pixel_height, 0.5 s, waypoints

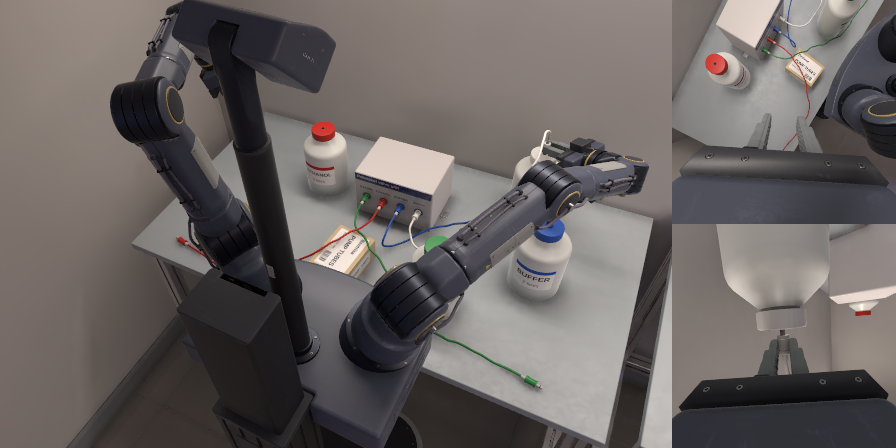R 471 936 1098, -51 27 81, -85 0 -53, 15. L -255 721 1037, 32 95 -2, -5 0 -100, 36. Base. Camera 1176, -5 73 68, 100 7 0

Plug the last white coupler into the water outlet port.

R546150229499500500485 L244106455 B500500500
